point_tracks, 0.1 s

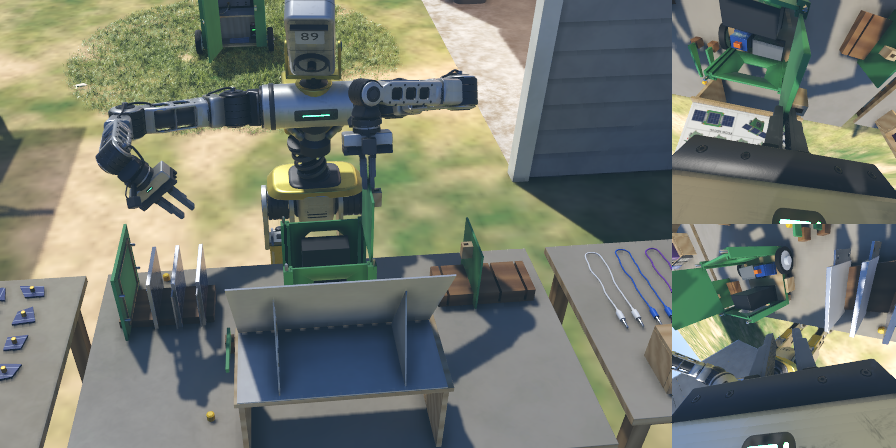R -359 -35 1705, 63 54 56, -75 60 28, 24. L 75 -94 1665, 4 95 30, 100 -7 7, 5. Base. Camera 1334, 0 -80 -61
0: (144.0, 179.3, 1.639)
1: (190.0, 202.6, 1.699)
2: (177.2, 213.8, 1.711)
10: (365.7, 131.1, 1.629)
11: (372.7, 182.2, 1.666)
12: (361.8, 182.8, 1.664)
base: (0.000, 0.000, 0.000)

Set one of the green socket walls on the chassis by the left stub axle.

0: (144.0, 179.2, 1.639)
1: (190.0, 202.5, 1.699)
2: (177.2, 213.7, 1.712)
10: (365.8, 137.8, 1.641)
11: (371.6, 188.4, 1.677)
12: (362.9, 189.0, 1.676)
